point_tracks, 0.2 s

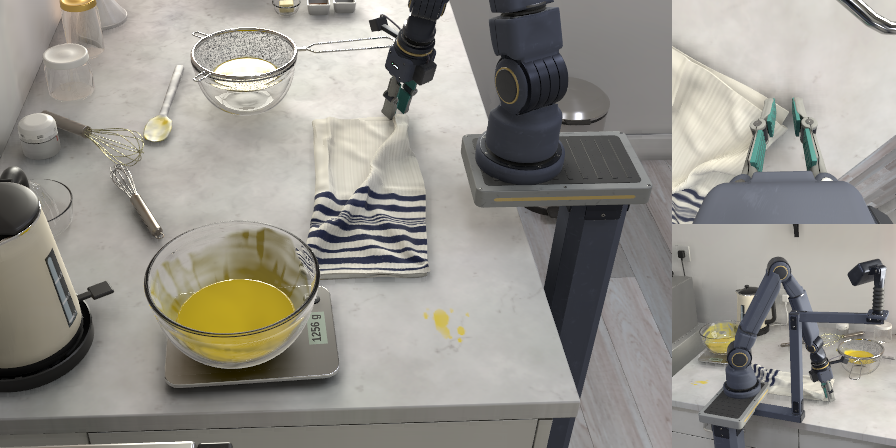R 108 -211 1663, -17 64 75, 76 -40 52, 21. Camera 879, 0 -79 -62
0: (410.9, 53.4, 1.574)
1: (386.9, 109.3, 1.653)
2: (403.6, 101.6, 1.674)

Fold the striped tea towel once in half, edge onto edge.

0: (410.9, 55.9, 1.577)
1: (386.8, 111.6, 1.656)
2: (403.5, 104.0, 1.677)
